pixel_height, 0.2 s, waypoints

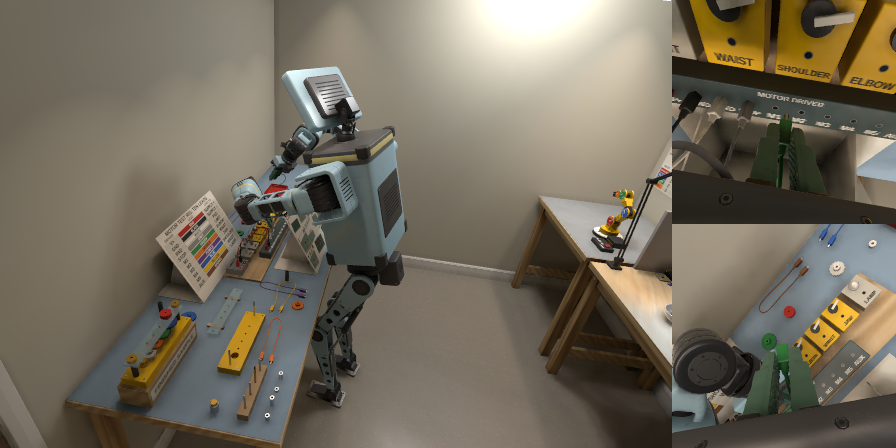R -241 695 1634, -54 81 22, 66 25 71, 11. L -241 899 1543, 51 85 -12, 23 0 97, 11. Base. Camera 995, 4 49 87, 100 -8 0

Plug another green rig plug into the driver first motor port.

R274177296500500500489 L273226089500500500489 B500500500
